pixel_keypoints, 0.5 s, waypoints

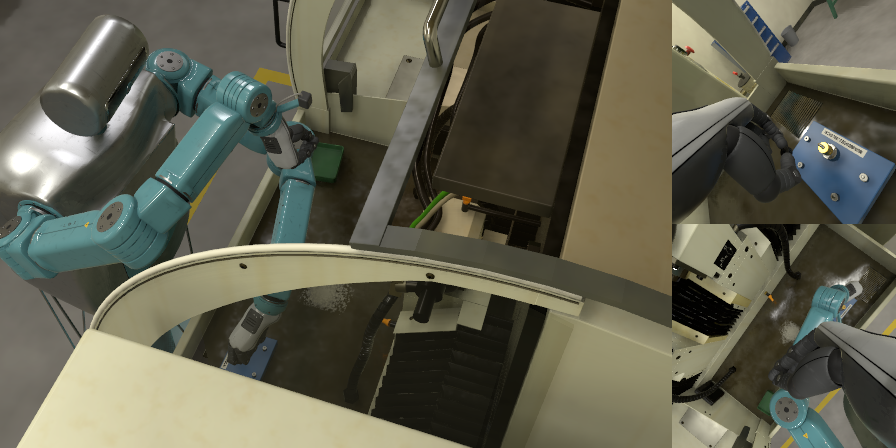R -47 -154 1623, 48 -27 84, -6 94 34, 0, tips 15 48 122, 23 49 125, 8 49 124. L -173 262 1798, 1 61 79, 61 -64 48, 2, tips 18 -34 106, 19 -58 108, 6 -44 66. Base. Camera 1666, 0 -61 -79

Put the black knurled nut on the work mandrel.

R438392500473362500473382501t504526484i496479488m498490494 L405640502410681501409692502t500498499i501504498m500499499
